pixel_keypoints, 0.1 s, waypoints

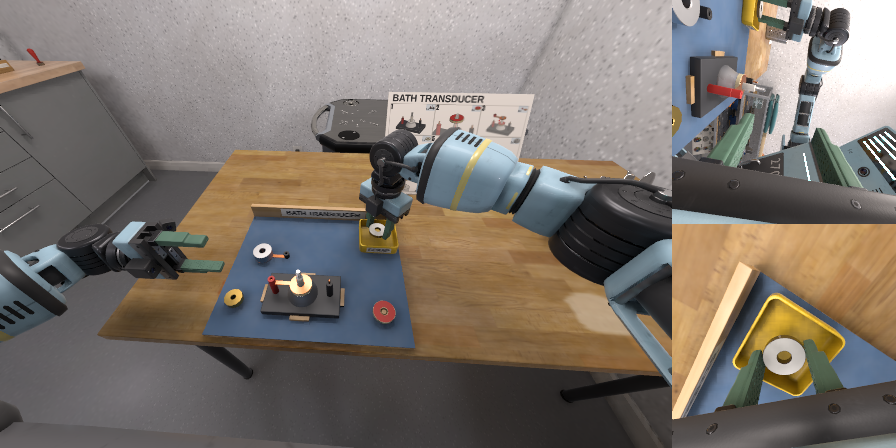R 108 11 573, 0 69 72, 67 54 -51, 44. L -227 54 397, 100 4 -4, 0 -69 -73, 66. Base. Camera 475, 0 -69 -72

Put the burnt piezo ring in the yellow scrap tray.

R548451505532497501550516508 L306539498361521499381564499 B500500500
